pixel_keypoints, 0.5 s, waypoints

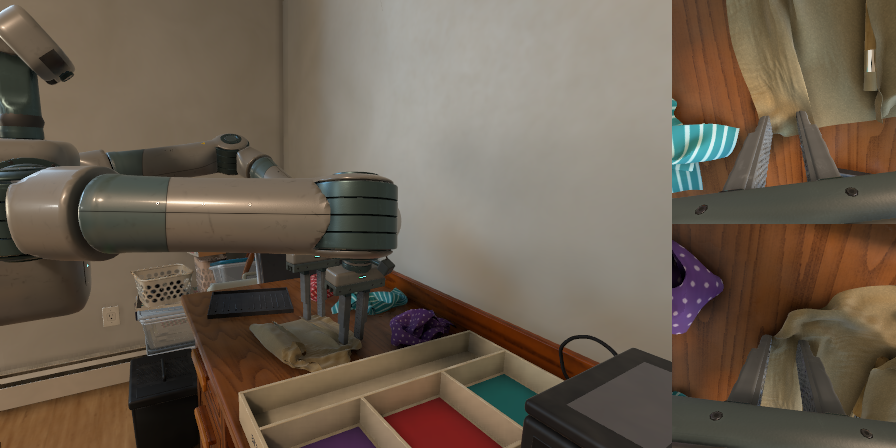R 34 252 874, -6 96 26, -85 8 -52, 30. L -56 228 995, 2 99 12, -85 8 -52, 30. Base. Camera 423, 2 -98 -18

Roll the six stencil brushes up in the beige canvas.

R518595502 L476566501
